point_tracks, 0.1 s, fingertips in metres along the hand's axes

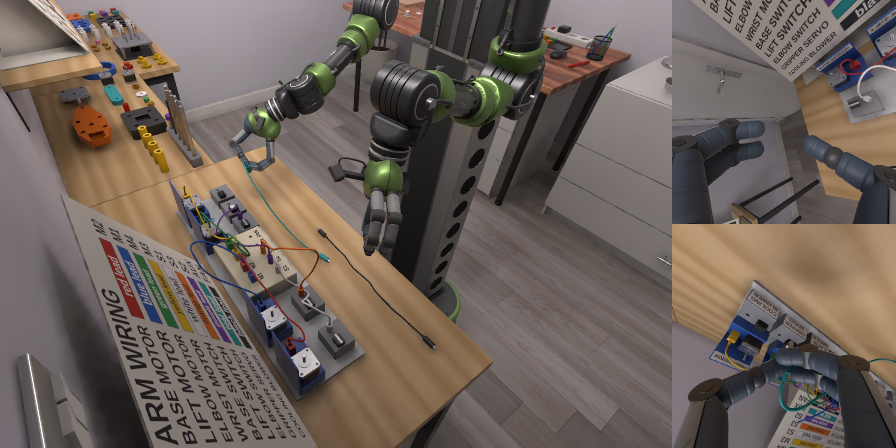R -226 -143 988, -39 90 19, 92 39 7, 0, tips 0 -6 129, 12 1 128, -12 13 132. L 54 46 580, -15 98 -13, -11 12 99, 37, tips 0 27 129, 12 -26 131, -12 -27 130. Base. Camera 1502, 2 -72 -70
0: (262.9, 121.8, 0.966)
1: (242.3, 165.1, 0.987)
2: (249.7, 168.2, 0.989)
3 thumb: (0.000, -0.006, 0.129)
4 index: (0.012, 0.001, 0.128)
5 middle: (-0.012, 0.013, 0.132)
10: (382.0, 176.2, 0.596)
11: (367.3, 254.3, 0.608)
12: (375.0, 252.8, 0.552)
13 thumb: (0.000, 0.027, 0.129)
14 index: (0.012, -0.026, 0.131)
15 middle: (-0.012, -0.027, 0.130)
base: (0.000, 0.000, 0.000)

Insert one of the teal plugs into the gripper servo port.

0: (248.6, 134.2, 0.961)
1: (225.7, 177.0, 0.968)
2: (232.9, 180.3, 0.967)
3 thumb: (0.000, 0.004, 0.123)
4 index: (0.012, -0.005, 0.124)
5 middle: (-0.012, -0.006, 0.118)
10: (382.0, 176.2, 0.596)
11: (367.3, 254.3, 0.608)
12: (375.0, 252.9, 0.552)
14 index: (0.012, -0.026, 0.130)
